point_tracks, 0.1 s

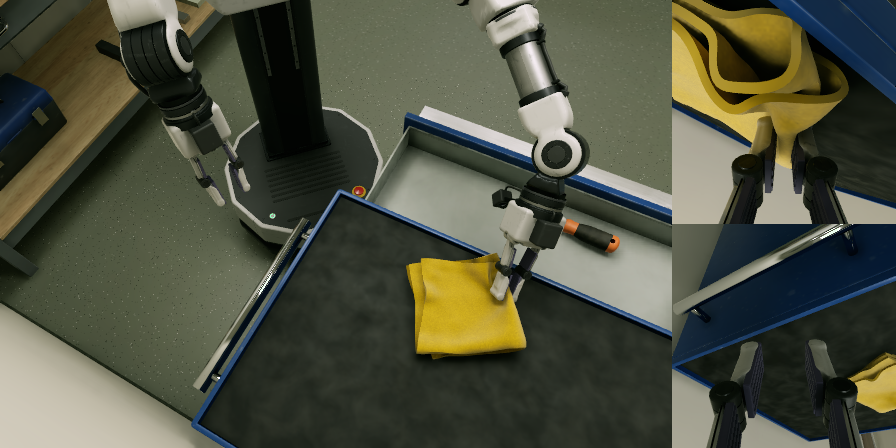R -160 -55 779, 26 71 65, 82 -52 24, 30. L 262 101 802, -26 92 30, 94 18 28, 9. Camera 1766, -5 -48 -88
0: (192.3, 119.2, 0.700)
1: (213.4, 194.9, 0.773)
2: (242.1, 178.2, 0.785)
10: (533.9, 216.8, 0.767)
11: (512.7, 289.9, 0.806)
12: (496.4, 287.1, 0.798)

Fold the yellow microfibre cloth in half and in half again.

0: (192.6, 119.2, 0.700)
1: (213.6, 194.9, 0.773)
2: (242.3, 178.1, 0.785)
10: (544.6, 218.4, 0.770)
11: (522.1, 291.2, 0.808)
12: (508.3, 288.8, 0.801)
